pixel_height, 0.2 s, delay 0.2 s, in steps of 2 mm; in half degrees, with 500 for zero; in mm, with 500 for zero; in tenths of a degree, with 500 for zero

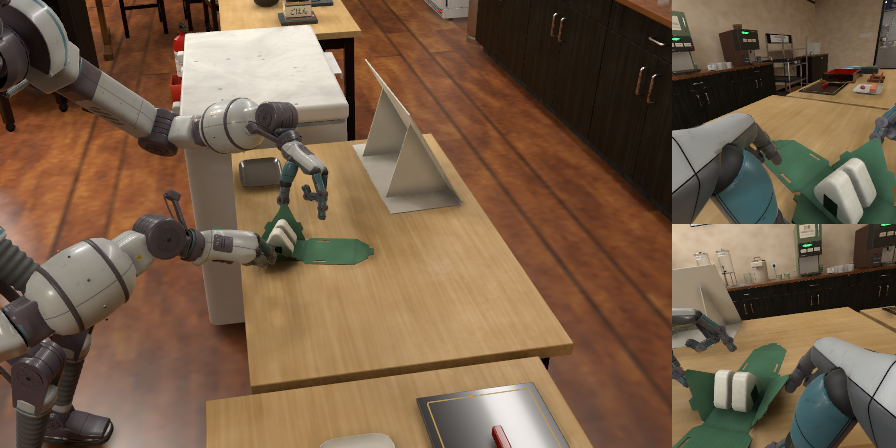R -211 867 1283, 14 77 62, 99 -7 -14, 49, tips 22 11 153, 21 105 154, 9 54 93. L -101 855 1467, -11 87 -49, -86 17 49, 60, tips 21 -3 153, 21 -113 155, 9 -54 93. Base. Camera 1674, -1 52 85, 100 3 0

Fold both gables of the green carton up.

R250246410489501499501t500500500i500500501m500500500 L298211417508533497499t500500500m500499500 B500500500
